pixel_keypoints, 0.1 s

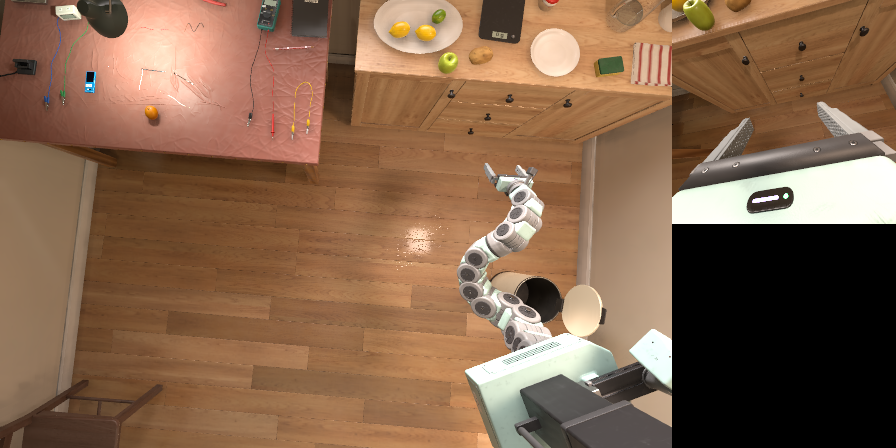R 635 -213 1390, 4 -58 81, 100 7 0, 110. Base. Camera 2251, 0 -6 -100

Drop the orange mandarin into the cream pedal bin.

R675439500 B492526517
